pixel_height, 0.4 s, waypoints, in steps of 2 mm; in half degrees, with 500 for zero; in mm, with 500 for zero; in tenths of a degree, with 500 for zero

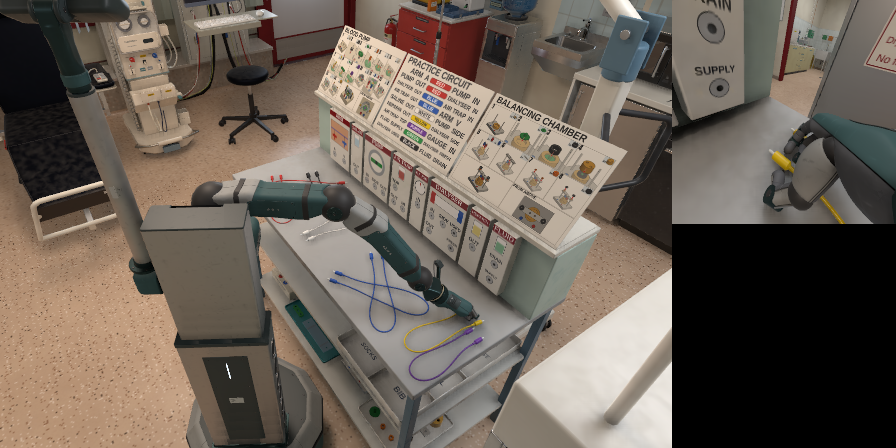R 406 1129 913, 31 87 38, 77 0 -64, 17, tips 17 23 106, 17 68 108, 6 44 74. Base. Camera 1978, 0 64 77, 100 0 0

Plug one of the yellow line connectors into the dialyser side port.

R461312421500501500483t501512497i502488495m500500497
